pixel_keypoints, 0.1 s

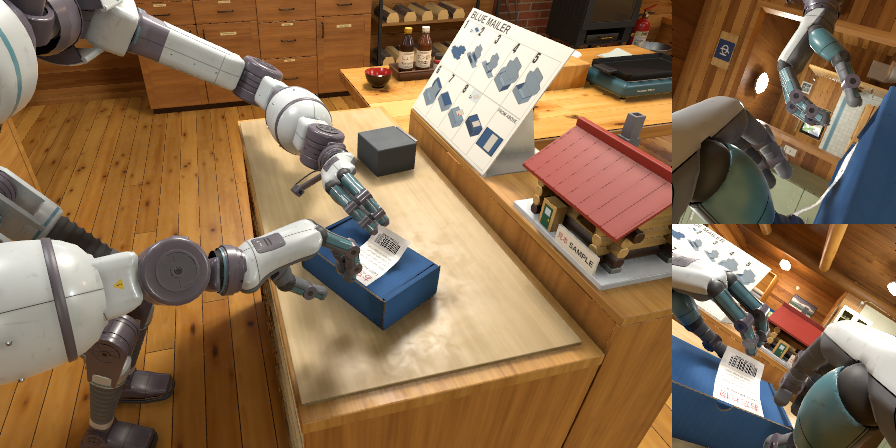R -9 85 746, 53 52 67, 73 -68 -5, 31, tips 22 32 153, 30 83 155, 6 83 154. L 69 1 854, 62 75 -24, 20 15 97, 40, tips 21 -27 154, 30 -88 155, 5 -88 154. Base. Camera 1388, -1 -82 -57

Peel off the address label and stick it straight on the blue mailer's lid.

R446523501480599501505563501t500499500i500501500m500502500 L496427500539503497535496503t500500500i500499500m500500500 B500500500
